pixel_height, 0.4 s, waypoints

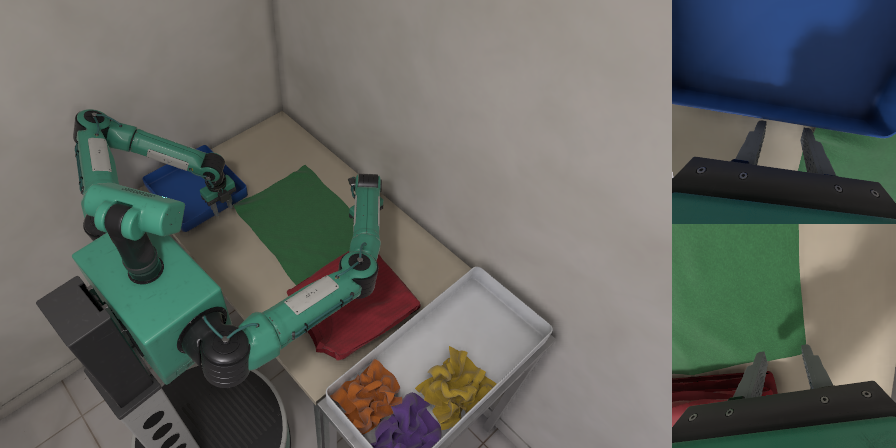R 97 1487 1147, 0 100 0, 77 0 64, 45. L -400 1501 1239, 0 100 0, 77 0 64, 45. Base. Camera 1543, 0 79 61, 100 0 0

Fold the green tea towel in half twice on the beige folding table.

L221206042 B500500500
